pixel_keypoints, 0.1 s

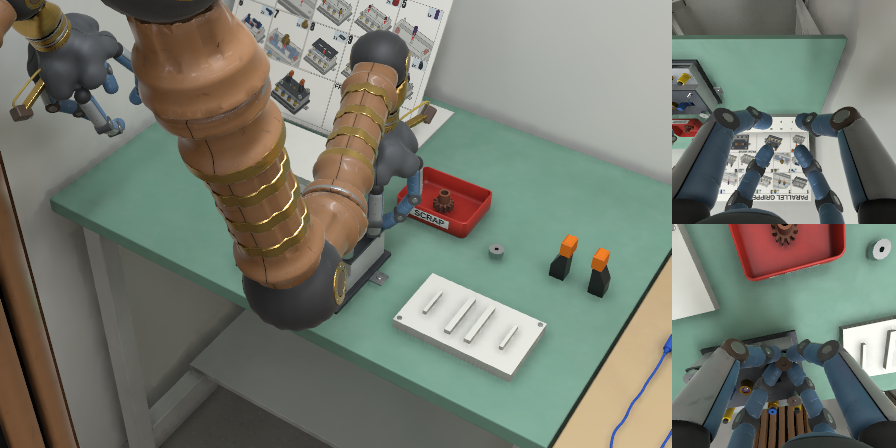R 57 -8 1563, -1 75 66, -2 66 -75, 18, tips 0 -19 177, 18 0 177, 0 19 178, -18 0 178. L -336 -181 1542, 26 41 87, -94 33 12, 50, tips 0 35 179, 35 0 179, 0 -35 179, -34 0 179. Base. Camera 1102, 0 -75 -66

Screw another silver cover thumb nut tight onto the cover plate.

R539396500536481497536498503i499500500m500499500r501500500 L239253500258330500297308500t500500499i500500500m500500500r500500500 B500500500
